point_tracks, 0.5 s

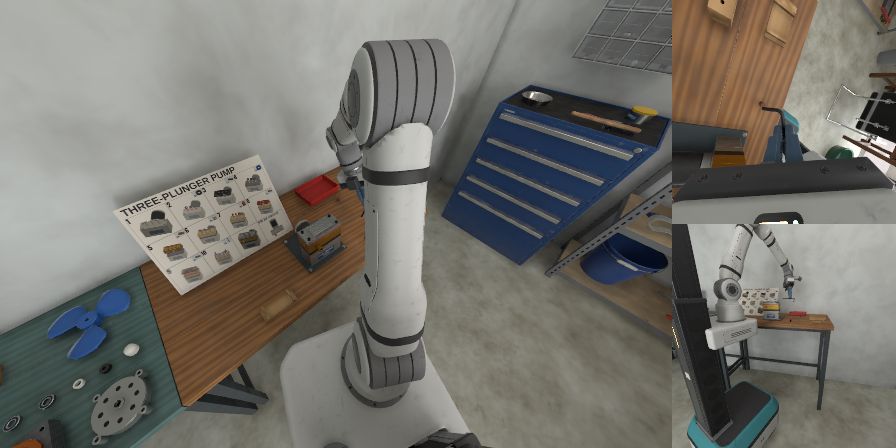R 100 -70 727, 38 74 55, 83 -1 -56, 4. Base. Head -20 49. Camera 1484, 0 -66 -75
0: (353.4, 168.9, 0.661)
1: (362.5, 201.5, 0.733)
2: (369.2, 201.1, 0.720)
base: (0.000, 0.000, 0.000)
head: (-0.352, 0.852)

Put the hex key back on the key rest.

0: (402.5, 175.3, 0.728)
1: (389.1, 198.8, 0.827)
2: (393.8, 201.7, 0.821)
